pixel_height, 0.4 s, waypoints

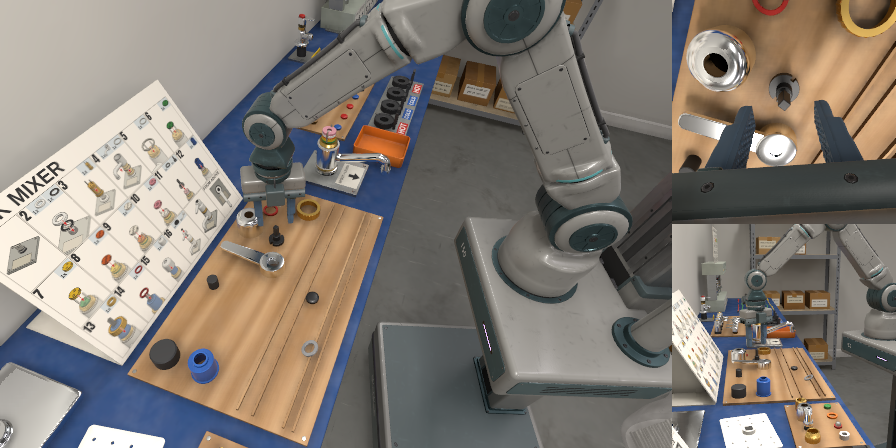R -73 567 508, 0 100 0, 98 0 20, 48. Camera 641, 6 75 66, 100 -9 0

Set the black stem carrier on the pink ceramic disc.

R276236013501501500500
